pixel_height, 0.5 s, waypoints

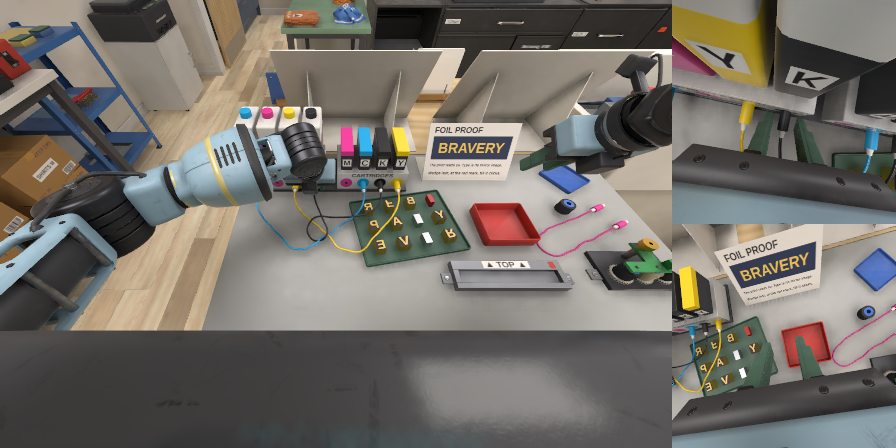R 366 288 341, 0 87 50, 100 0 0, 32. L -57 451 447, 0 88 47, 100 0 0, 30. Base. Head 0 54. Camera 492, 0 81 58, 100 0 0

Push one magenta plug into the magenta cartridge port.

R528162204499507500500 L312181059500500500503 E500500
